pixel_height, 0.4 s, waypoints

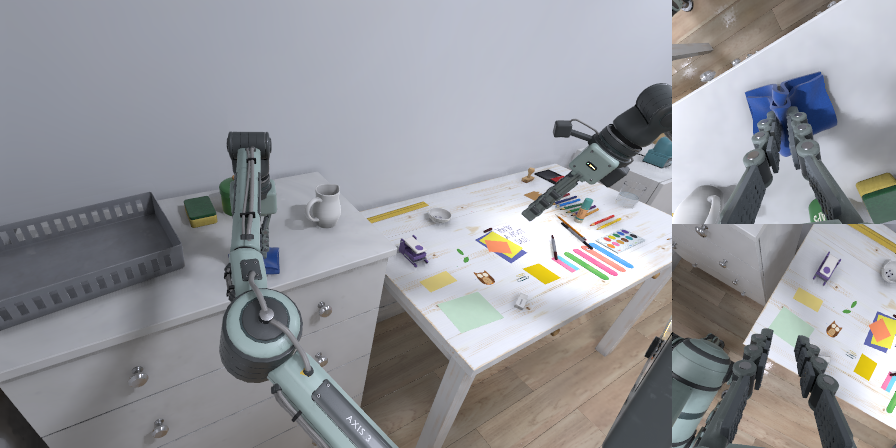R 422 356 611, -30 91 28, 68 0 73, 28. L -137 495 606, -1 100 7, -98 0 -21, 8. Camera 542, 4 57 82, 100 -6 0

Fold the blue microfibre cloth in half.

R536207186 L258235096499530501496
